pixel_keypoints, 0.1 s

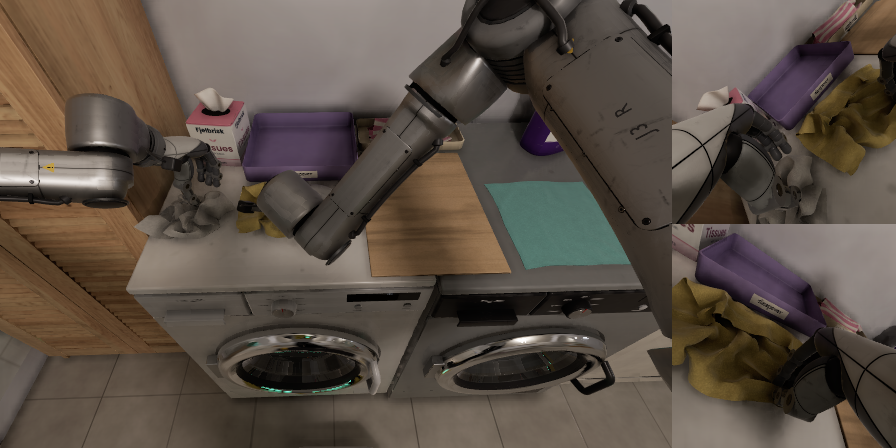R -48 6 701, 1 60 80, 30 -76 57, 0, tips 18 47 131, 25 61 134, 6 61 134, -11 59 131. L -265 -69 655, 0 65 76, -30 72 -62, 43, tips 14 -21 134, 25 -80 135, 7 -80 135, -11 -81 132. Base. Head 0 49. Camera 548, 0 -66 -75

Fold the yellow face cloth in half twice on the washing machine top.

R473444498476507498479497498t500510496i499492497m500497499r500499500 L347372501359465498378432504t500500500i500500500m500500500r500500500 B500500500
